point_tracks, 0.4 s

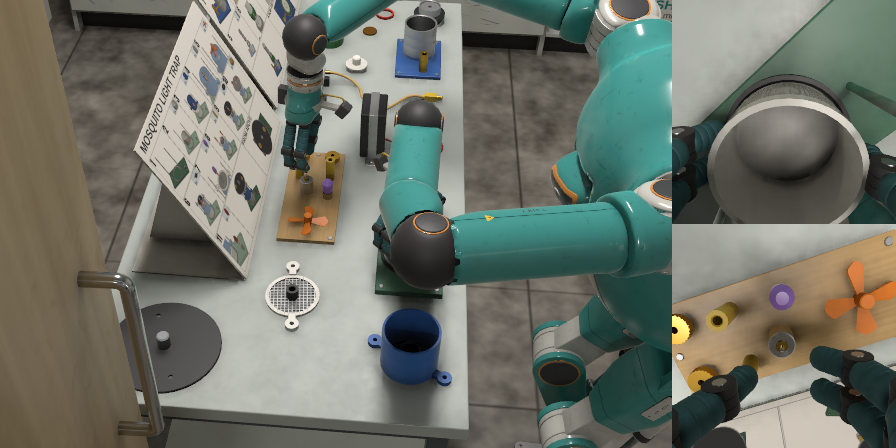R -55 -120 1638, -3 75 66, -33 62 -71, 33, tips 0 -26 146, 12 24 146, -12 24 146. L 120 21 1545, -1 72 70, 76 -44 47, 81, tips 0 53 145, 12 -44 146, -12 -46 146. Base. Camera 1140, 1 -72 -69
0: (303.7, 96.6, 1.559)
1: (308.6, 145.9, 1.657)
2: (297.8, 162.8, 1.620)
3: (0.000, -0.026, 0.146)
4: (0.012, 0.024, 0.146)
5: (-0.012, 0.024, 0.146)
10: (412.6, 181.1, 1.462)
11: (429.5, 222.0, 1.569)
12: (385.2, 249.6, 1.522)
13: (0.000, 0.053, 0.145)
14: (0.012, -0.044, 0.146)
15: (-0.012, -0.046, 0.146)
base: (0.000, 0.000, 0.000)

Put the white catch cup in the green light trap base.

0: (303.6, 96.6, 1.559)
1: (308.6, 145.8, 1.657)
2: (297.7, 162.9, 1.619)
3: (0.000, -0.026, 0.145)
4: (0.012, 0.025, 0.146)
5: (-0.012, 0.025, 0.146)
10: (414.1, 172.3, 1.448)
11: (433.9, 212.5, 1.558)
12: (383.4, 243.6, 1.505)
13: (0.000, 0.062, 0.145)
14: (0.012, -0.055, 0.146)
15: (-0.012, -0.056, 0.146)
